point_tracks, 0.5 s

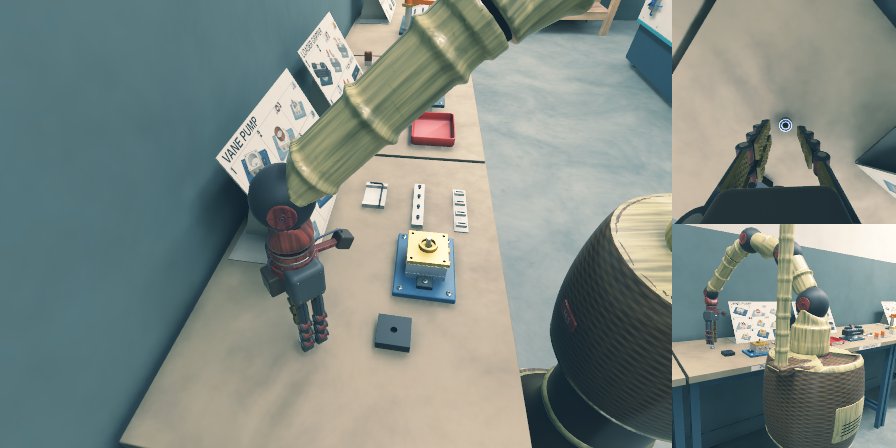R -51 172 648, 5 74 67, -53 -55 65, 42. Camera 613, -4 -74 -67
0: (296.6, 279.2, 0.567)
1: (313.8, 338.2, 0.628)
2: (296.3, 311.5, 0.668)

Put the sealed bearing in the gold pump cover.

0: (296.9, 282.3, 0.572)
1: (313.4, 340.9, 0.632)
2: (296.0, 314.1, 0.672)
